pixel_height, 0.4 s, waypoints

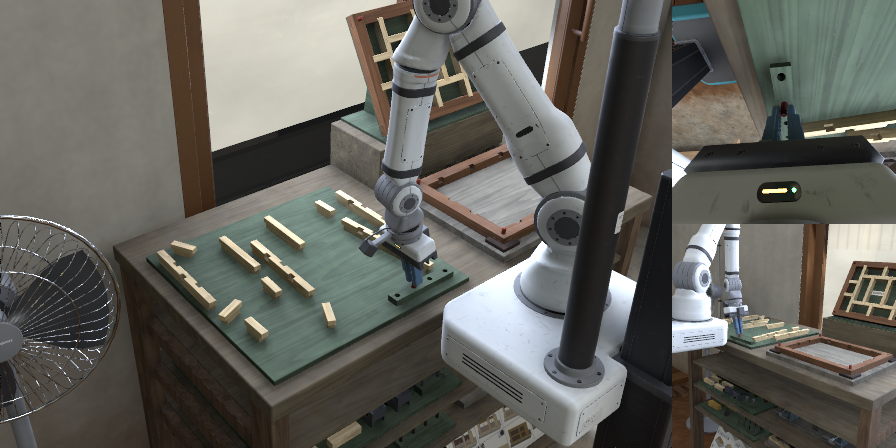R 170 944 1264, 21 97 15, -63 1 78, 9. Camera 996, 1 54 84, 100 -1 0

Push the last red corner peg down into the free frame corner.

R416258091500498500491
